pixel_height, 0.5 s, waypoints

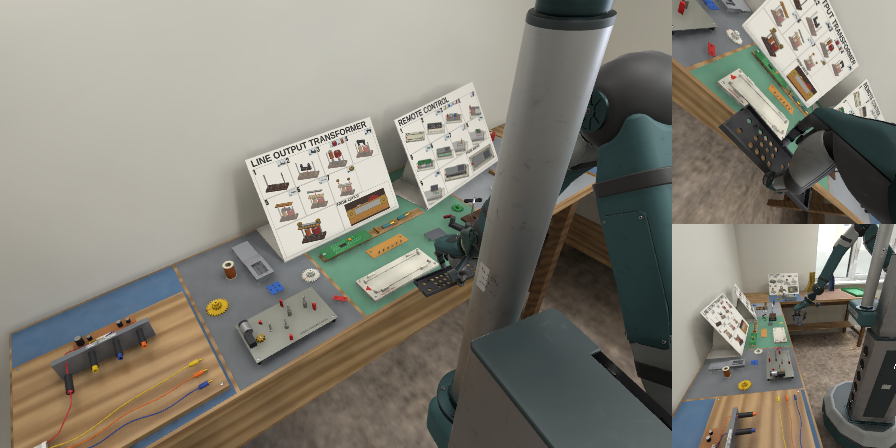R 225 687 682, 18 98 7, -42 1 91, 30, tips 15 16 124, 15 78 125, 6 45 63. Base. Camera 785, -4 61 79, 100 6 0

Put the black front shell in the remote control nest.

R411256078501487499486t501511499i501489499m500500500 B500500500
